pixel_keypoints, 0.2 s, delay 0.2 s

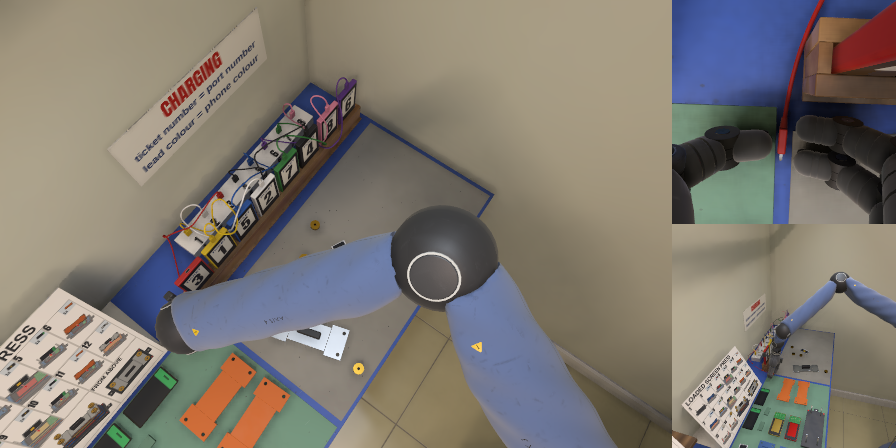R -299 230 1036, -14 26 96, 61 -74 29, 17, tips 0 -21 158, 15 18 160, -15 19 160. Base. Camera 1880, 1 -35 -94

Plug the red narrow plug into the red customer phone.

R366640502370650504377638500t500507500i500492500m500492500 B500500500
